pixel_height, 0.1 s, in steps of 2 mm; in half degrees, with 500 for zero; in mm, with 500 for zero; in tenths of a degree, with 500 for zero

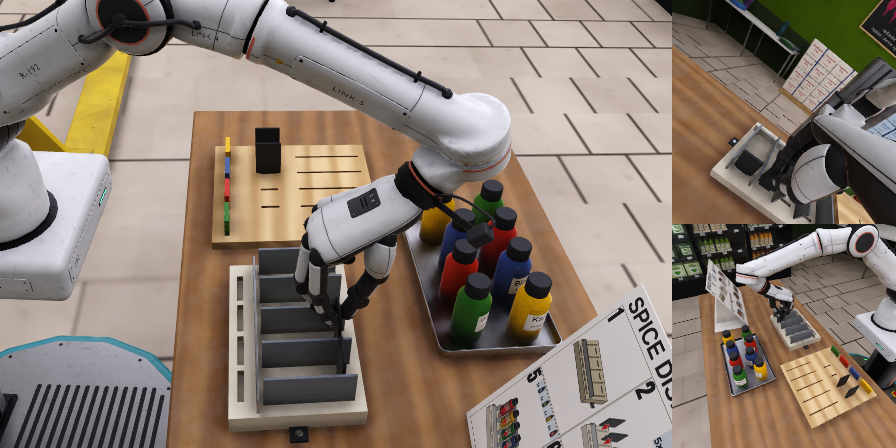R 47 695 638, -5 100 -2, -98 -5 -17, 0, tips 22 56 176, 33 77 178, 9 76 178, -14 61 79, -31 59 72. Base. Camera 1644, 4 65 76, 100 -6 0

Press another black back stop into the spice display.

R338306475500500500501t500524490i498488495m499488494r500500500l501500501
